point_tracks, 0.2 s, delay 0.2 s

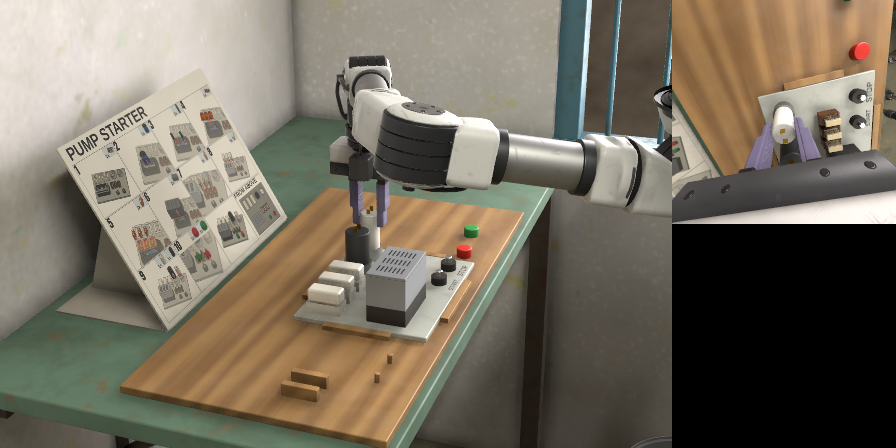R 53 -12 1733, 3 91 41, 93 13 -35, 29. Camera 791, -3 -91 -41
0: (367.6, 143.2, 1.684)
1: (354.3, 213.7, 1.741)
2: (383.5, 217.6, 1.724)

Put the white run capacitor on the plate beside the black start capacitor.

0: (367.7, 153.9, 1.691)
1: (356.9, 224.1, 1.747)
2: (380.8, 227.4, 1.733)
